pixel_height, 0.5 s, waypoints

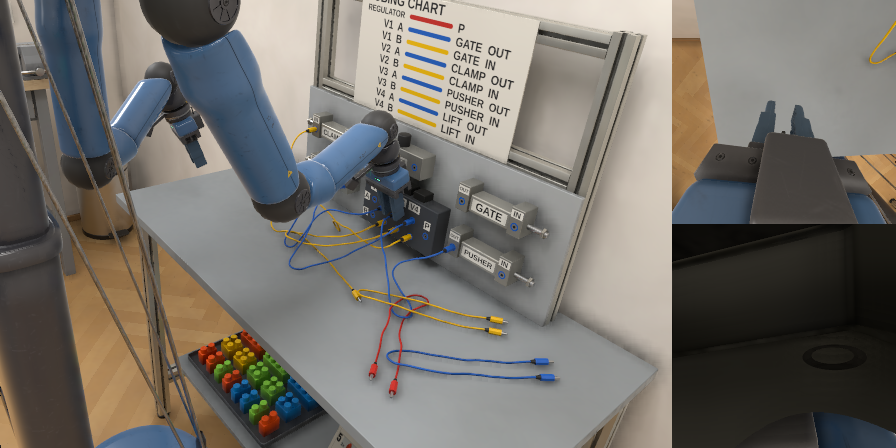R 176 587 1167, 27 94 22, 64 0 -77, 25. L -306 574 1355, 30 94 17, 48 0 -88, 25. Base. Camera 702, 4 48 88, 100 -8 0

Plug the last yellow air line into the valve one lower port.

R391194162499500501505 L197158129500500500500 B500500500
